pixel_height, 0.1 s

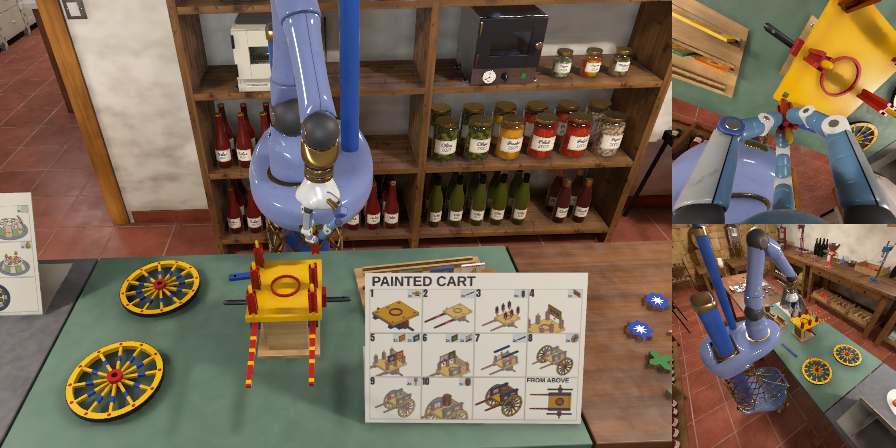R -58 704 906, -8 100 0, -100 -8 -4, 11, tips 0 -11 145, 13 4 145, -15 7 146. Base. Camera 937, -1 60 80, 100 2 0

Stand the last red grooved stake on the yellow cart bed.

R314237227500500501489t500503499i488497494m513496494 B500500500
